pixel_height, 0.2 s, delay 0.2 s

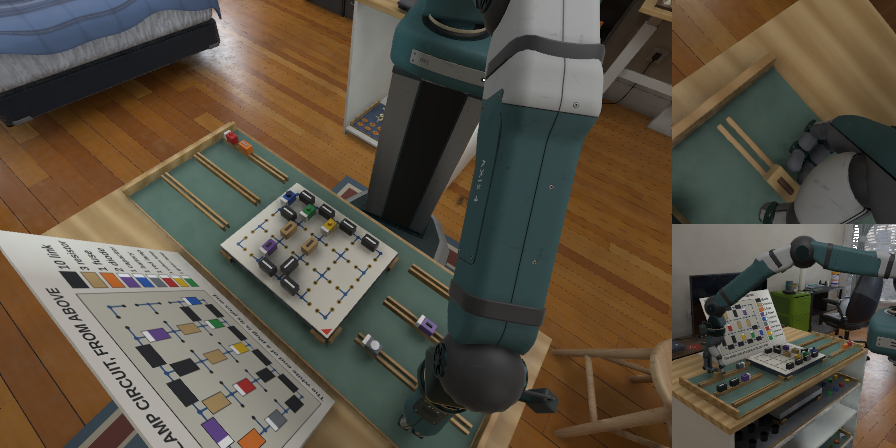R 182 549 77, 35 80 49, -46 60 -65, 23, tips 15 36 124, 23 73 99, 5 75 104. Base. Camera 599, 4 83 56, 100 -5 0

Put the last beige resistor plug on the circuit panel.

R431381043500500500501t500500500i500501500m500500500 B500500500
